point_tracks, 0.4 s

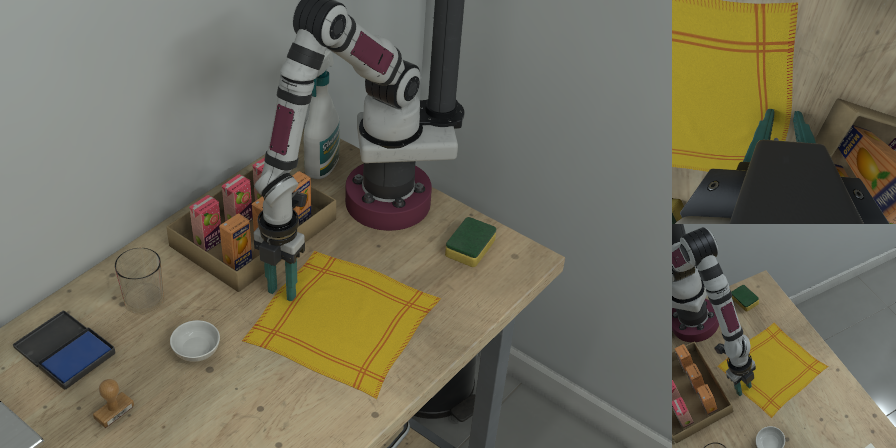R -98 119 1875, 0 75 66, -87 -32 37, 28. Camera 2245, 0 -75 -66
0: (278.2, 239.6, 1.796)
1: (292.3, 293.4, 1.866)
2: (269.4, 284.3, 1.884)

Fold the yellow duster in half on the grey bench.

0: (283.1, 242.0, 1.793)
1: (290.3, 293.2, 1.868)
2: (280.6, 289.3, 1.876)
